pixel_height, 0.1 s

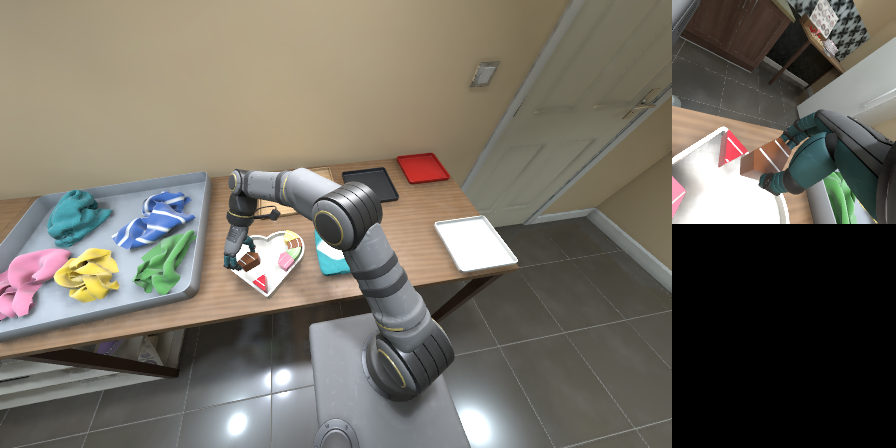R -253 553 309, 0 100 0, -47 0 -88, 42, tips 12 10 104, 17 66 105, 3 64 105. Base. Head -10 52. Camera 677, 0 79 62, 100 0 0

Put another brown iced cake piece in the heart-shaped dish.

R248266083500497500485t500506499i500497500m500498500 B500500500
